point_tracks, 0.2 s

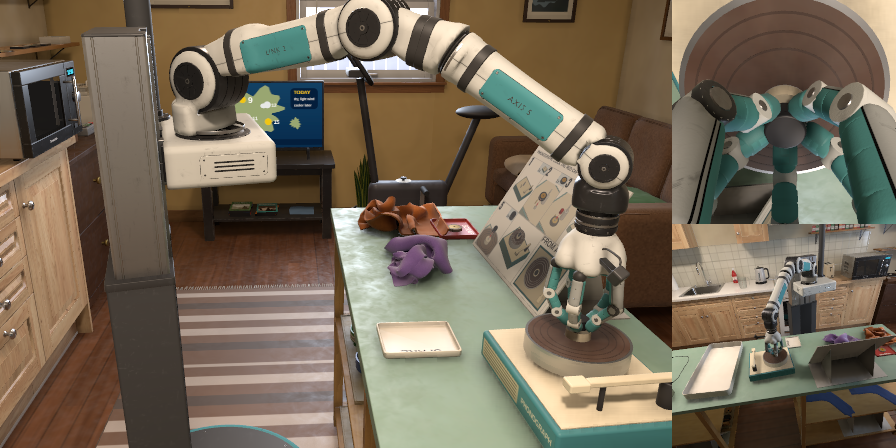R 385 149 941, -1 94 33, -56 -28 78, 20, tips 0 -18 145, 18 -6 145, 11 15 145, -9 14 145, -16 -5 145. Base. Camera 573, 1 -94 -33
0: (591.2, 247.0, 0.901)
1: (591.1, 323.1, 0.925)
2: (568.7, 312.8, 0.956)
3: (0.000, -0.018, 0.145)
4: (0.018, -0.006, 0.145)
5: (0.011, 0.015, 0.145)
6: (-0.009, 0.014, 0.145)
7: (-0.016, -0.005, 0.145)
base: (0.000, 0.000, 0.000)

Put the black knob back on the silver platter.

0: (591.1, 248.0, 0.901)
1: (584.1, 322.7, 0.930)
2: (575.4, 315.0, 0.953)
3: (0.000, 0.004, 0.131)
4: (-0.013, 0.004, 0.121)
5: (-0.005, -0.012, 0.122)
6: (0.006, -0.013, 0.123)
7: (0.010, 0.005, 0.125)
